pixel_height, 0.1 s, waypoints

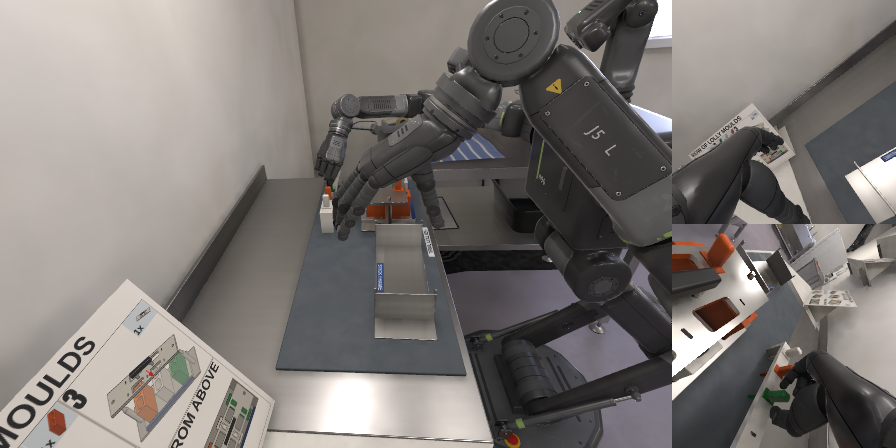R -52 432 910, -34 94 3, -8 0 -100, 15, tips 15 26 124, 15 68 126, 6 43 74, -10 40 66, -21 39 59. L 53 232 363, 0 100 0, 100 0 -8, 96, tips 15 12 123, 21 -106 124, 4 -106 125, -13 -107 122, -28 -104 102. Base. Camera 534, -4 54 84, 100 8 0

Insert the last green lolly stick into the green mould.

R329182103500500500499t500500500i499501499m501500500r500500499l500500500 L390219302500500500500 B499501500
